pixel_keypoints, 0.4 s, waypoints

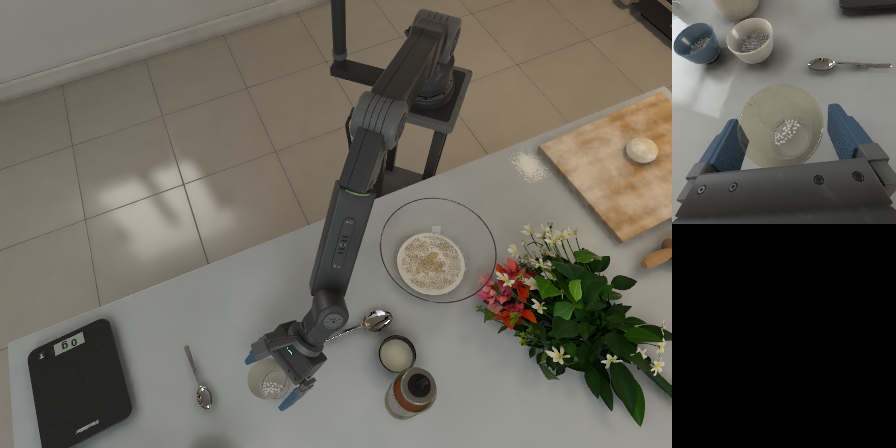R -119 287 790, -60 75 29, -65 -66 37, 94. Camera 900, -3 -46 -89

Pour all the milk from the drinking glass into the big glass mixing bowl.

R475660495456762495419689496
